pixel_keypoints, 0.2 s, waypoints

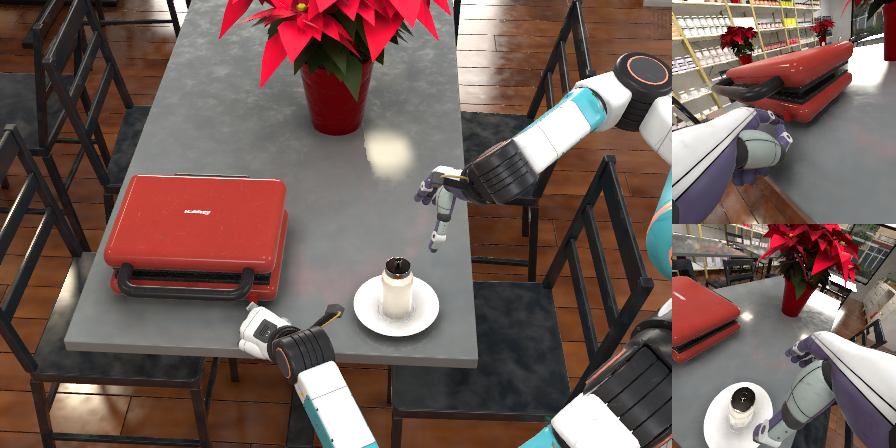R 150 -7 1453, -33 73 60, -11 -66 74, 93, tips 15 -10 122, 21 104 119, 4 105 123, -13 105 119, -28 101 99. L -103 191 1536, 11 32 94, 82 50 -27, 0, tips 33 -78 94, 29 -110 116, 6 -29 74, -8 -26 69, -19 -29 65. Camera 1173, -1 -74 -67

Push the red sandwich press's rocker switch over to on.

R621408500597525501584460499t500500499i500500500m500500500r500500500l500500500 L427638502t500499500i500500500m500501500r500500501l501500500
